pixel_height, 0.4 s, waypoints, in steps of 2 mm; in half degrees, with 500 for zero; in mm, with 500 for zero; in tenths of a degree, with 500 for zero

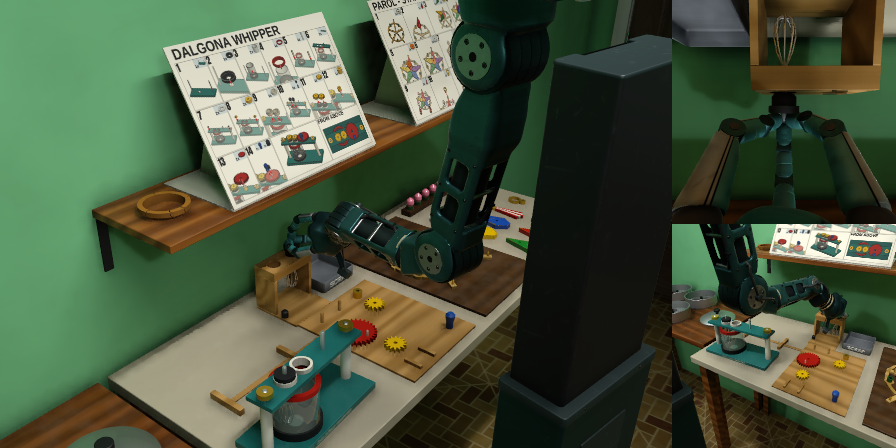R -95 746 1391, -71 41 57, -70 -46 -55, 0, tips 0 -11 152, 9 5 152, -3 2 148. Base. Camera 1698, 0 45 89, 100 0 0

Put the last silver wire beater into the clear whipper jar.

R292233482501500501499t500505498i495494497m498500501 B500500500
